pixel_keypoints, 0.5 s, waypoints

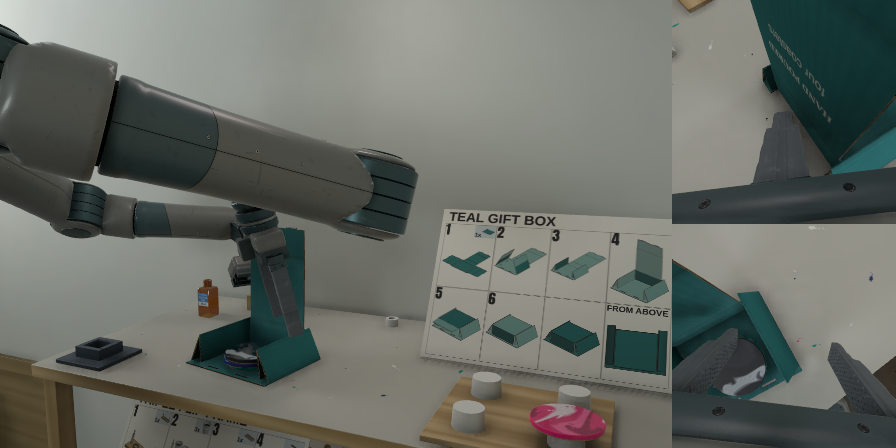R -86 164 1094, 24 95 21, 30 14 -94, 111. L -102 203 1240, 36 79 -50, -86 8 -50, 0. Base. Camera 421, -1 -99 -15

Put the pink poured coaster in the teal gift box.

R523551402531641408554678393 L429577500442654499453651501 B500500500
